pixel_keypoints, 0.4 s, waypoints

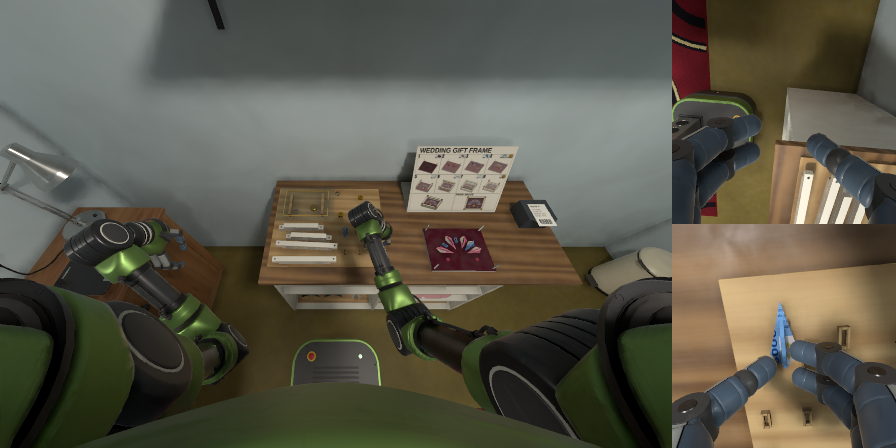R 159 92 908, 1 53 85, -100 0 1, 10, tips 0 -14 146, 12 13 146, -12 13 147. L -470 94 674, 0 52 85, -1 -85 52, 34, tips 0 26 145, 12 -25 146, -12 -25 146. Base. Head 0 57. Camera 1685, 0 -53 -85

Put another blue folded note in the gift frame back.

R542518528540538526535538525t500500500i500500500m500500500 L316517500347531503340560496t500500500i500500500m500500500 B500500500
